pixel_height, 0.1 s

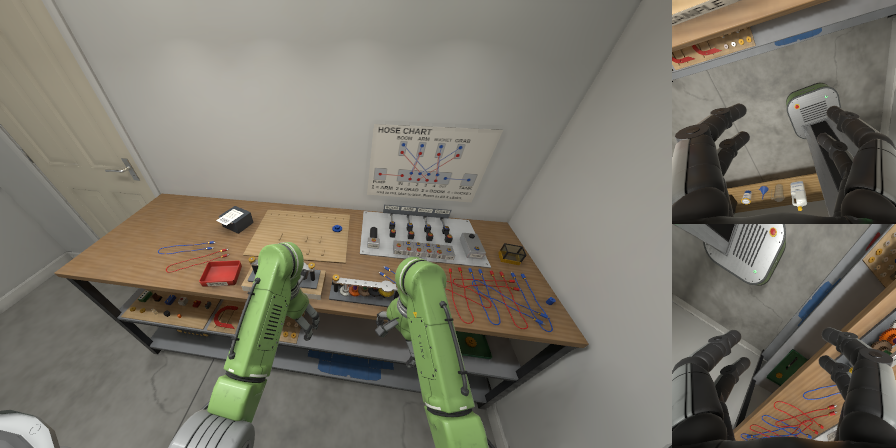R 167 630 287, 0 100 -1, -53 1 85, 91, tips 18 -56 147, 18 51 147, -18 51 147, -18 -51 147. L -117 628 332, 0 100 -1, 91 0 -41, 90, tips 18 56 147, 18 -50 147, -18 -50 147, -18 50 147. Base. Camera 810, 0 63 77, 100 0 0

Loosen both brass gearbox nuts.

R393329177501550500483t500508500i500489494m500489494r500511494 L295311200501512500483t500492500i500511493m500511493r500489493
